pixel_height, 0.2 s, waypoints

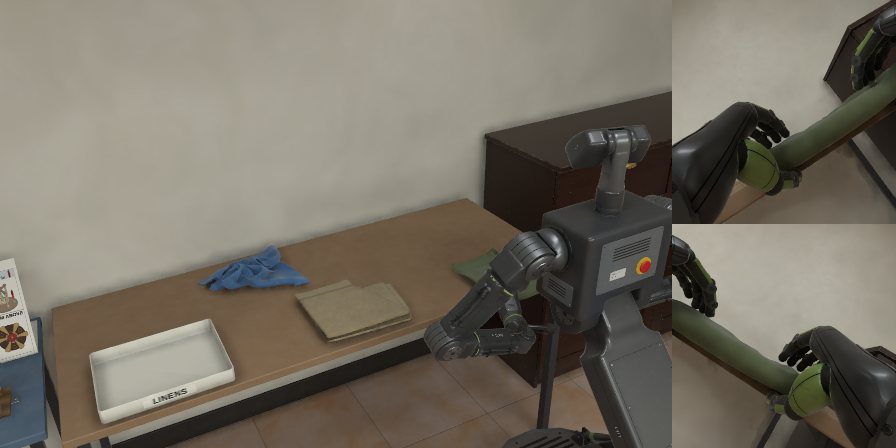R 611 1158 1764, -62 47 63, -33 -88 34, 45, tips 15 18 124, 21 78 125, 4 79 125, -13 78 122, -28 81 109. L 462 1159 1698, -7 47 88, 4 88 -47, 46, tips 15 -17 124, 21 -78 125, 4 -78 126, -12 -76 122, -27 -78 110. Base. Camera 1166, -3 45 89, 100 6 0

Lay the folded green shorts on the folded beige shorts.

R543282008500500500505t500496500i500502500m500501500r500501500l500501500 L502296007500500500505t500503500i500498500m499499500r500496500l500496500 B500500500
